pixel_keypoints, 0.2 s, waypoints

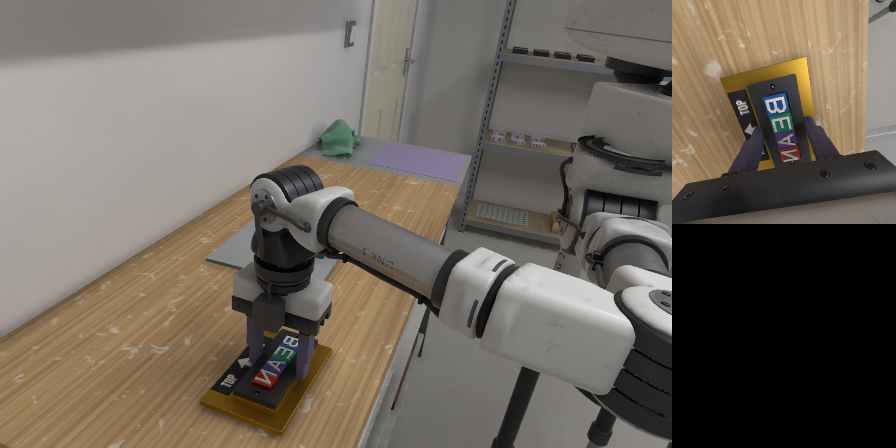R -73 173 624, -9 90 43, 93 23 -28, 55. Camera 463, 9 -90 -43

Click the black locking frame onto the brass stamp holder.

R446583501420691499465713503
